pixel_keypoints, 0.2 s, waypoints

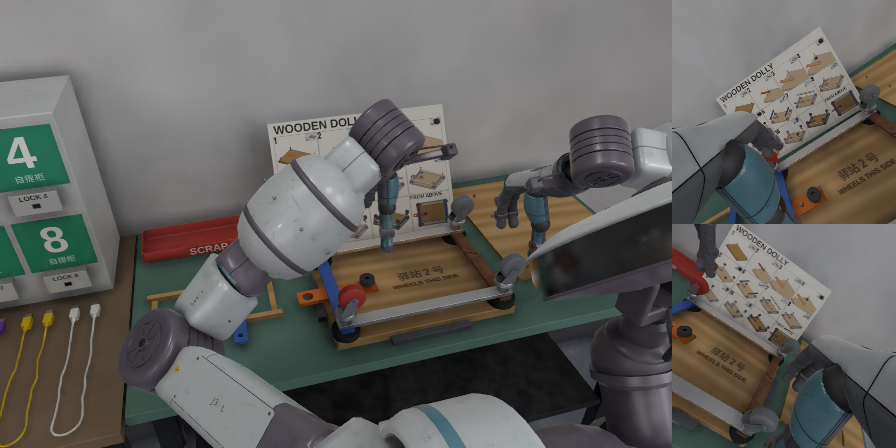R 338 20 993, 3 82 57, -25 -54 80, 79, tips 22 9 153, 30 111 155, 6 107 154. L 70 -7 988, 3 82 57, 25 55 -80, 119, tips 21 14 152, 30 -130 154, 6 -130 154. Base. Camera 771, -3 -82 -57

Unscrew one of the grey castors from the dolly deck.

R689438507690541513667503500t500506500i500489500m500493500 L538406500 B500500500
